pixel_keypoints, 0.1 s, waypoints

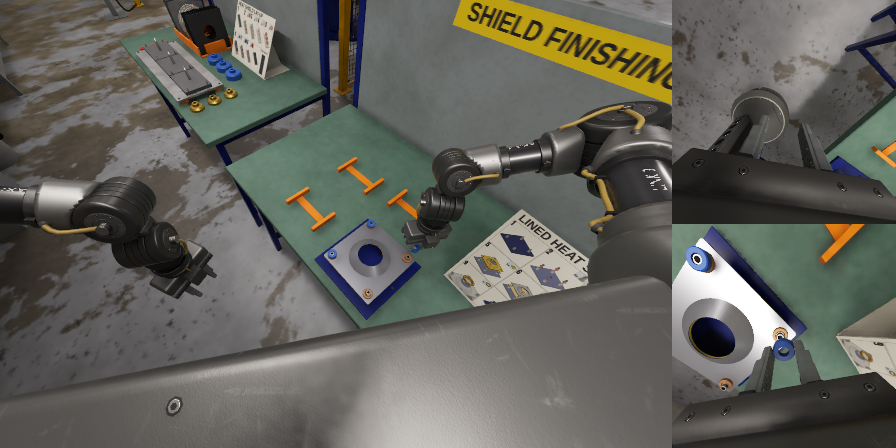R 236 67 705, 0 53 85, 99 -14 9, 29. L -329 147 594, 0 53 85, 42 -77 48, 42. Base. Head -10 58. Camera 773, 0 -53 -85

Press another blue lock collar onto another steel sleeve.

R589503493572536496579534492 L341557500376570500359603500 B499500500 E503501
